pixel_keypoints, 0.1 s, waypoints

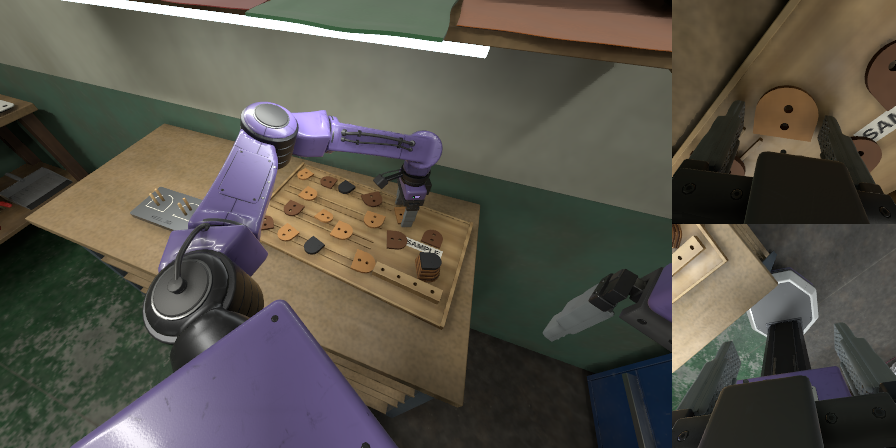R 254 130 241, 0 63 78, 64 59 -48, 94. L 191 -35 765, 0 63 78, 4 78 -63, 74. Base. Head 50 51. Camera 597, 0 -63 -78

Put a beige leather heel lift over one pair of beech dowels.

R906649498 L575434505570500505563463504 B499500500 E496497
